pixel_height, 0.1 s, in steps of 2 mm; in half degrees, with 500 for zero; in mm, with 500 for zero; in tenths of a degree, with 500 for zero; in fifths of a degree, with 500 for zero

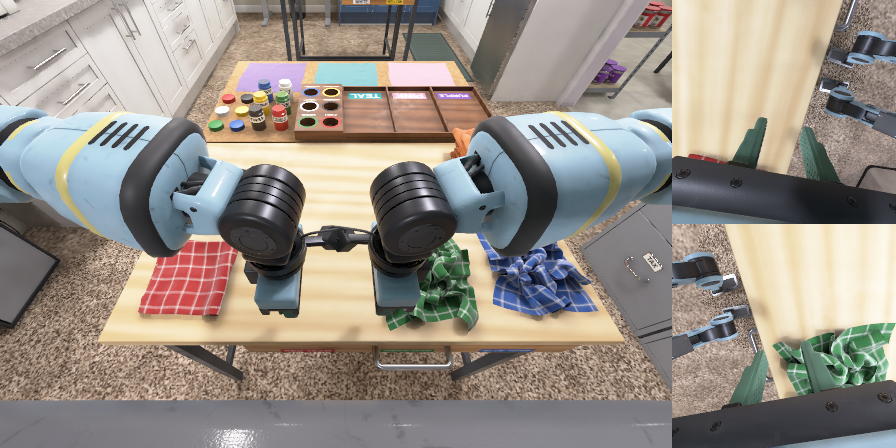R 73 411 172, 0 100 0, 0 0 100, 40. L -70 413 169, 0 100 0, 1 0 -100, 40. Base. Head 0 53. Camera 1273, 0 80 60, 100 0 0

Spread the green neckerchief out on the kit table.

R381293431 L291295430 B499466501
